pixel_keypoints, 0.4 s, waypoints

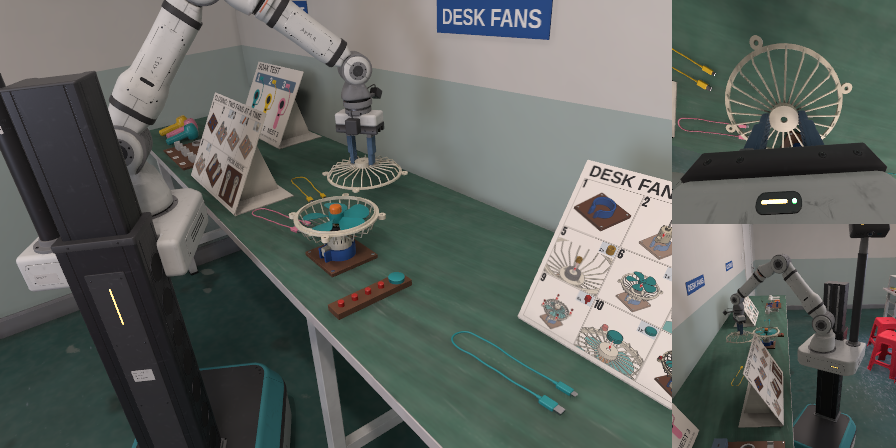R 68 -165 1245, 11 88 47, 87 15 -48, 40. Base. Camera 603, -11 -88 -46

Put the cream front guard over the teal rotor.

R496346370493422374511425377 B500500500
